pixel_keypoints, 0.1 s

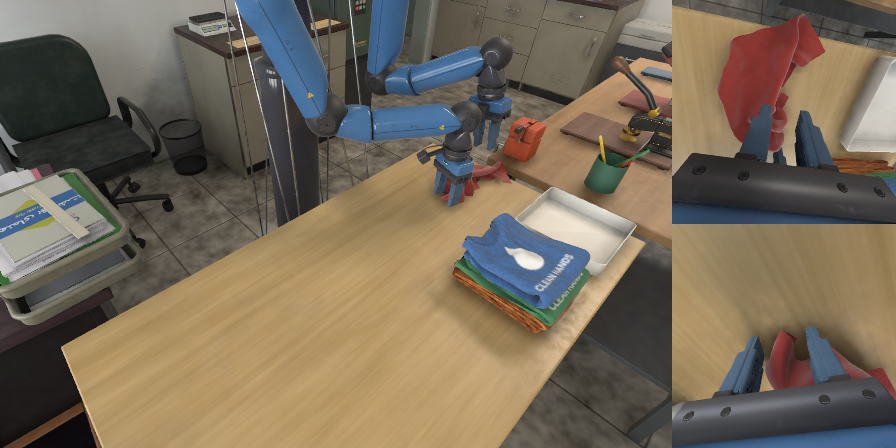R 297 -77 1039, 0 75 66, -40 -60 69, 50. L 401 -219 1039, 10 82 57, 65 37 -66, 30. Base. Camera 650, 0 -75 -66

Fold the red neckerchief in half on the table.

R617402503616470504601448504 L652311500 B500500500
